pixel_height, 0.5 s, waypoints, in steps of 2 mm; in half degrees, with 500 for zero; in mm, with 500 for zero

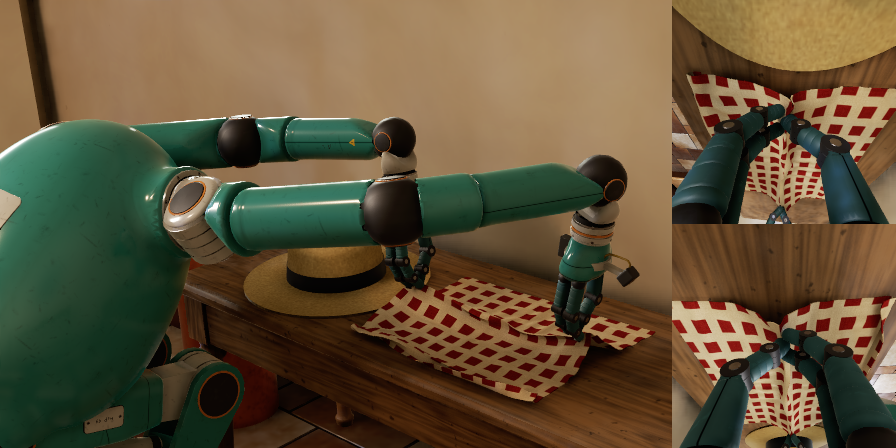R 296 725 1496, -13 99 11, -73 -2 -69, 0, tips 0 -2 146, 12 6 147, -12 2 147. L 77 725 1724, 9 98 -19, 74 6 67, 0, tips 0 5 147, 12 -7 148, -12 -6 148. Camera 1243, -3 34 94, 100 8 0

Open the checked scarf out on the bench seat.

R575333253500500500500t500506497i500494498m500495498 L415283253500500500500t500491496i500506498m500509496
